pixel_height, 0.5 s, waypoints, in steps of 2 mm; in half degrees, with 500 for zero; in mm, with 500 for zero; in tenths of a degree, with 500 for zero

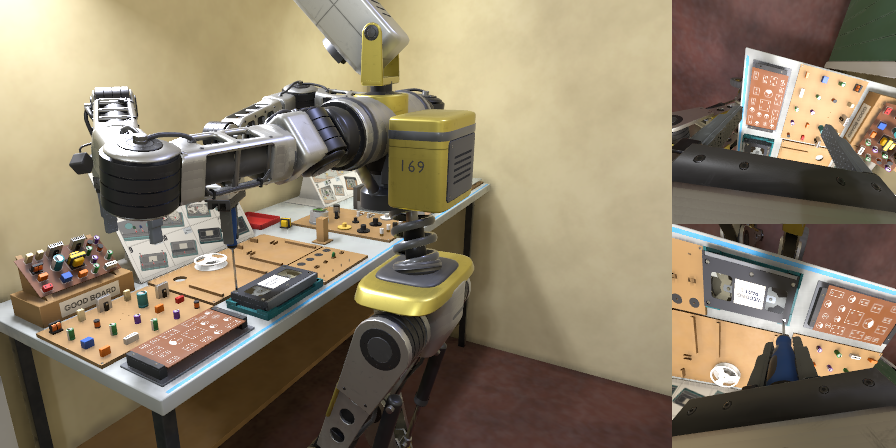R -230 337 1016, 0 100 0, -11 0 -99, 25. L -356 262 827, 0 100 0, -84 0 54, 110. Base. Camera 1304, -1 30 95, 100 2 0

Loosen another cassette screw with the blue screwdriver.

R230238480499400500475 L131230521500500500500
